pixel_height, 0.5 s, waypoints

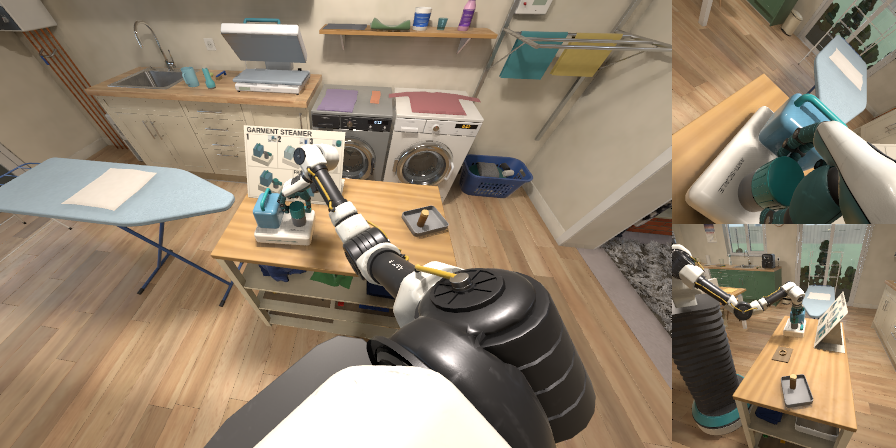R -139 565 559, 1 100 1, -100 1 0, 58, tips 15 10 124, 24 83 125, 6 83 125, -10 40 66, -21 39 60. Base. Head -38 49. Camera 696, 0 76 65, 100 0 0

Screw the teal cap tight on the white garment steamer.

R296207132499443500488t500506500i500494500m500494500r500500499l500500500 B500500500
